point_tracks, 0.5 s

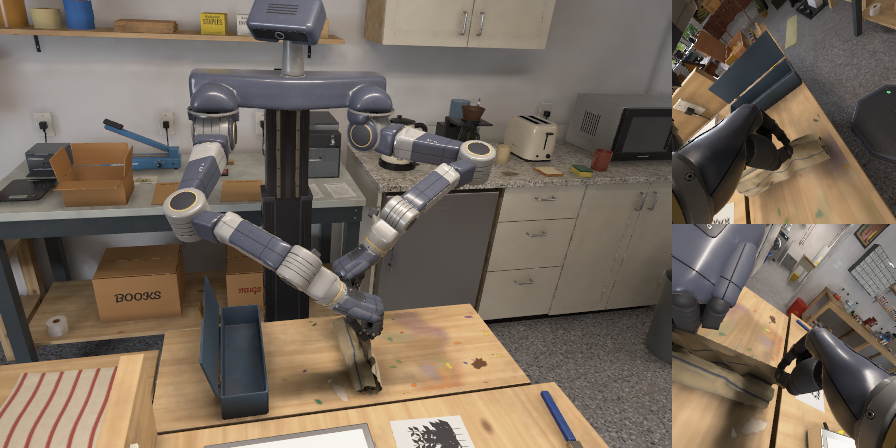R 69 238 1012, 14 87 47, 98 -17 4, 0, tips 16 40 123, 16 54 124, 7 45 63, -10 43 56, -22 41 51. L 30 170 1151, 0 89 45, 97 -11 22, 0, tips 16 -40 123, 16 -55 124, 6 -45 63, -10 -43 56, -22 -42 51. Base. Camera 777, 5 -90 -44
0: (360.8, 288.9, 0.956)
1: (362.5, 335.1, 1.011)
2: (371.6, 333.4, 1.012)
3: (0.016, 0.040, 0.123)
4: (0.016, 0.054, 0.124)
5: (0.007, 0.045, 0.063)
6: (-0.010, 0.043, 0.056)
7: (-0.022, 0.041, 0.051)
10: (348.1, 250.0, 1.097)
11: (351.3, 292.2, 1.153)
12: (343.4, 293.4, 1.148)
13: (0.016, -0.040, 0.123)
14: (0.016, -0.055, 0.124)
15: (0.006, -0.045, 0.063)
16: (-0.010, -0.043, 0.056)
17: (-0.022, -0.042, 0.051)
base: (0.000, 0.000, 0.000)

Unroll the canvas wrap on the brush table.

0: (328.4, 304.6, 0.957)
1: (332.4, 350.0, 1.012)
2: (341.5, 347.7, 1.014)
3: (0.017, 0.048, 0.120)
4: (0.017, 0.046, 0.121)
6: (-0.011, 0.043, 0.056)
7: (-0.021, 0.041, 0.052)
10: (314.9, 264.3, 1.096)
11: (325.5, 304.7, 1.153)
12: (317.5, 306.5, 1.150)
13: (0.016, -0.048, 0.120)
14: (0.017, -0.047, 0.121)
16: (-0.010, -0.044, 0.055)
17: (-0.021, -0.041, 0.051)
